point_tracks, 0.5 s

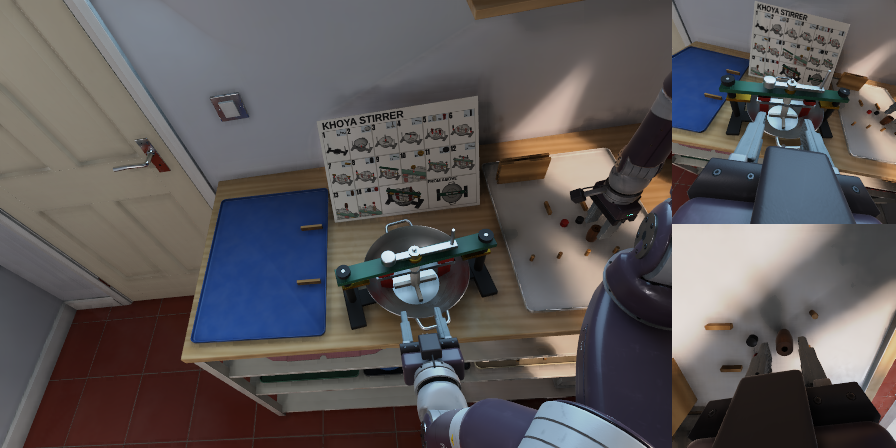R 640 5 952, 17 58 80, 18 78 -60, 40. L 158 176 724, 2 -51 86, 98 -15 -11, 51. Base. Camera 937, -18 -57 -80
0: (617.4, 193.6, 0.856)
1: (590.5, 215.6, 0.970)
2: (605.0, 234.7, 0.934)
10: (433.1, 372.3, 0.621)
11: (439.7, 315.7, 0.721)
12: (401.4, 320.3, 0.728)
base: (0.000, 0.000, 0.000)

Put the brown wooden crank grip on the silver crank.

0: (612.9, 201.5, 0.877)
1: (587.1, 222.1, 0.991)
2: (601.1, 241.1, 0.955)
10: (433.2, 372.2, 0.621)
11: (439.8, 315.7, 0.721)
12: (401.5, 320.2, 0.728)
